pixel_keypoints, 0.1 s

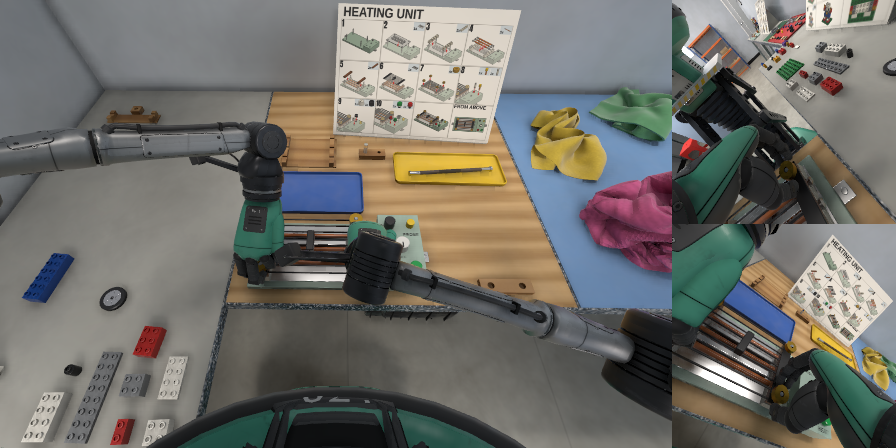R 38 72 554, 1 57 82, 12 -81 57, 27, tips 16 25 124, 24 67 125, 7 68 125, -10 43 56, -22 42 51. L -137 70 555, -1 57 82, 12 -82 56, 28, tips 15 -24 125, 24 -67 126, 6 -66 125, -10 -43 56, -22 -42 51. Base. Head 0 52. Camera 1363, 0 -57 -82

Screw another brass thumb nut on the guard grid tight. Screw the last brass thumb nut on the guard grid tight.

R524503499527579496514539503t499494500i500506500m500505500r500498505l500498505 L408501499421537503428577495t500504500i500494500m500493500r500502506l501502504 B500500500
